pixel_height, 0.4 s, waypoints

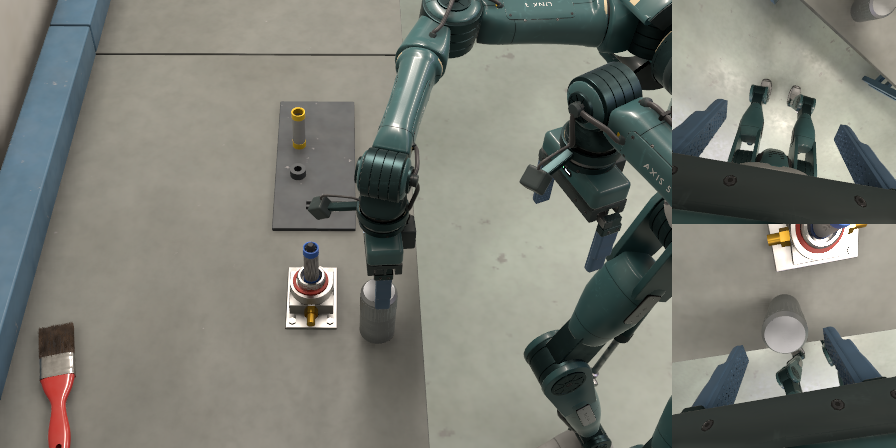R 63 1060 835, 1 100 0, -5 0 100, 78. L 284 868 762, 0 100 0, -38 0 92, 110. Camera 1191, 0 75 66, 100 0 0

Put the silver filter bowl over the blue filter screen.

R377301071499500500500 L567226323
